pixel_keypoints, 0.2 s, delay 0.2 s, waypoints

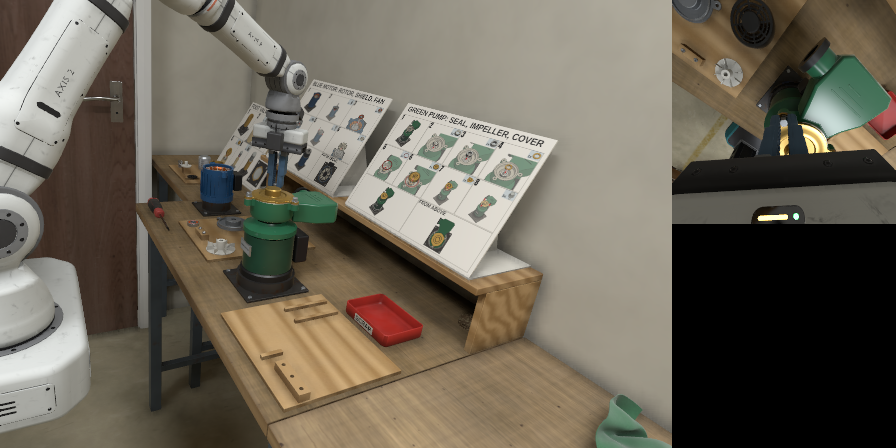R -134 -95 1030, -14 93 34, 97 20 -15, 9. Camera 1292, 14 -93 -35

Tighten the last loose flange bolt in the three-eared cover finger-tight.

R445355499432432501447438497
